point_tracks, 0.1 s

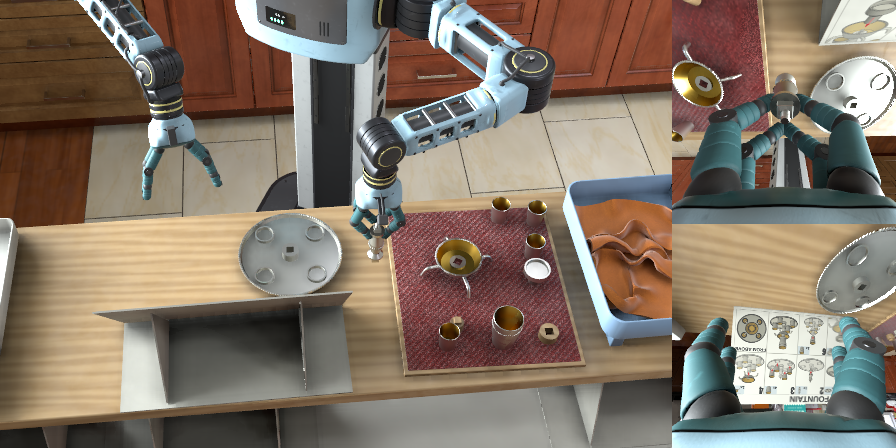R -289 -76 1750, 11 91 40, 97 -19 15, 112, tips 19 -66 131, 19 66 131, -19 66 131, -19 -66 131. L 76 3 1746, 0 63 78, -100 4 -3, 12, tips 19 15 130, 19 -13 130, -19 -5 130, -19 5 130. Base. Camera 1525, 0 -63 -78
0: (168.4, 121.1, 1.702)
1: (144.9, 188.6, 1.740)
2: (215.1, 175.9, 1.761)
3: (0.019, -0.066, 0.131)
4: (0.019, 0.066, 0.131)
5: (-0.019, 0.066, 0.131)
6: (-0.019, -0.066, 0.131)
10: (378.1, 182.0, 1.653)
11: (367.3, 224.8, 1.746)
12: (384.3, 224.2, 1.746)
13: (0.019, 0.015, 0.130)
14: (0.019, -0.013, 0.130)
15: (-0.019, -0.005, 0.130)
16: (-0.019, 0.005, 0.130)
base: (0.000, 0.000, 0.000)

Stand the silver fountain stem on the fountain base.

0: (168.3, 121.1, 1.702)
1: (144.9, 188.6, 1.740)
2: (215.0, 175.8, 1.761)
10: (347.1, 173.3, 1.669)
11: (340.7, 216.1, 1.762)
12: (351.3, 215.8, 1.763)
13: (0.019, -0.003, 0.121)
14: (0.019, 0.016, 0.114)
15: (-0.019, 0.022, 0.111)
16: (-0.019, -0.022, 0.111)
